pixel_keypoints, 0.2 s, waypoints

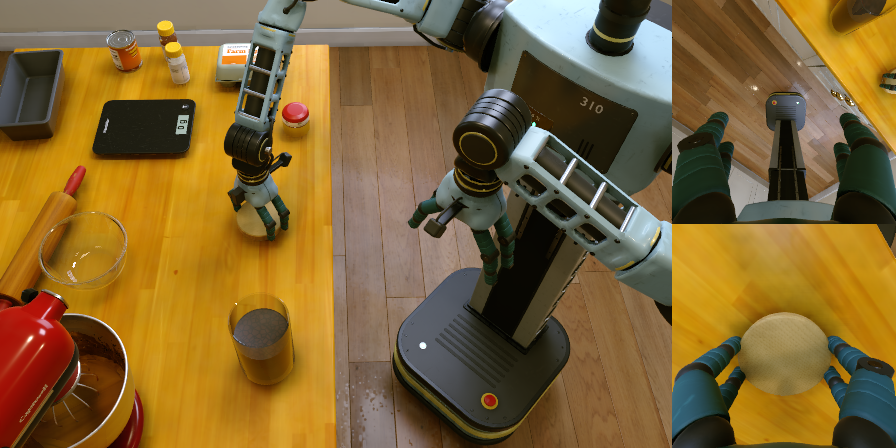R -156 -18 1306, 0 57 82, 72 57 -39, 85, tips 19 -50 131, 19 51 132, -19 51 132, -19 -50 132. L 172 22 874, 0 57 82, -72 -57 40, 112, tips 19 66 131, 19 -66 131, -19 -66 131, -19 66 131. Camera 2003, 0 -57 -82

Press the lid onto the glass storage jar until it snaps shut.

R416419475407457475437494479t500538495i500442486m500442486r500557486 L638442500586483500661565500
